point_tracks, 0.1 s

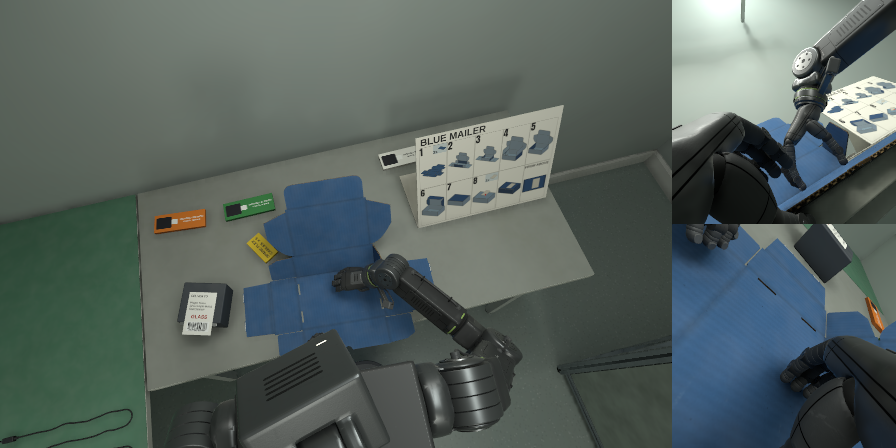R 46 187 1154, 2 33 94, -100 -1 3, 66, tips 11 -1 104, 17 78 105, 3 78 105, -10 79 102, -24 80 90. L -19 331 1092, 44 -50 74, -9 80 59, 40, tips 13 -13 105, 17 -66 105, 3 -66 105, -10 -66 102, -23 -68 92. Base. Camera 1947, -3 -40 -92
0: (351.6, 279.4, 1.041)
1: (365.9, 288.0, 1.153)
2: (335.9, 287.5, 1.155)
3: (0.011, -0.001, 0.104)
4: (0.017, 0.078, 0.105)
5: (0.003, 0.078, 0.105)
6: (-0.010, 0.079, 0.102)
7: (-0.024, 0.080, 0.090)
10: (306.2, 378.9, 1.003)
11: (327.1, 350.8, 1.110)
12: (328.8, 337.1, 1.074)
13: (0.013, -0.013, 0.105)
14: (0.017, -0.066, 0.105)
15: (0.003, -0.066, 0.105)
16: (-0.010, -0.066, 0.102)
17: (-0.023, -0.068, 0.092)
base: (0.000, 0.000, 0.000)

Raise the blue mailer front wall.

0: (352.0, 280.3, 1.048)
1: (365.8, 288.9, 1.160)
2: (336.8, 288.5, 1.163)
3: (0.013, 0.001, 0.104)
4: (0.018, 0.078, 0.105)
5: (0.004, 0.078, 0.105)
7: (-0.023, 0.080, 0.090)
10: (304.9, 363.0, 0.972)
11: (326.1, 342.7, 1.085)
12: (327.1, 324.9, 1.059)
13: (0.012, -0.012, 0.104)
16: (-0.010, -0.067, 0.102)
